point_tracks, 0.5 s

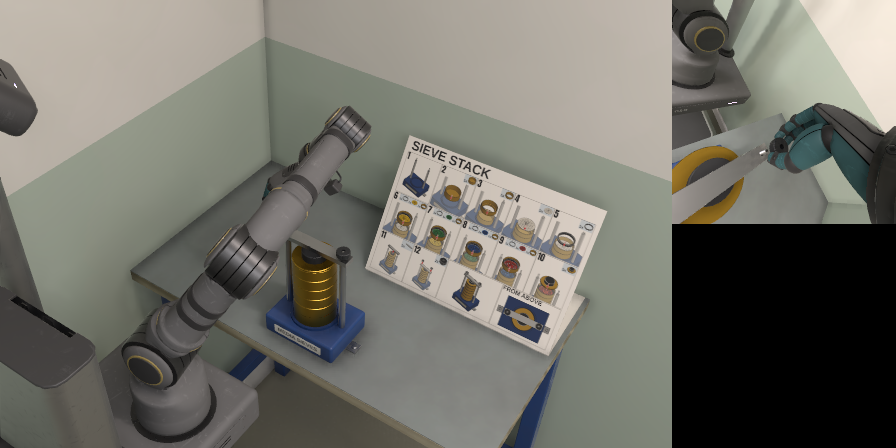R -90 -19 1461, -1 76 65, -98 -12 12, 18, tips 12 24 104, 18 54 105, 4 55 105. Base. Camera 1207, 1 -76 -65
0: (283.5, 159.2, 1.383)
1: (295.8, 214.0, 1.459)
2: (275.3, 211.5, 1.464)
3: (0.012, 0.024, 0.104)
4: (0.018, 0.054, 0.105)
5: (0.004, 0.055, 0.105)
base: (0.000, 0.000, 0.000)

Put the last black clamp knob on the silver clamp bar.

0: (285.3, 162.7, 1.383)
1: (293.7, 216.7, 1.460)
2: (280.9, 215.3, 1.463)
3: (0.014, 0.043, 0.097)
4: (0.017, 0.043, 0.101)
5: (0.004, 0.049, 0.103)
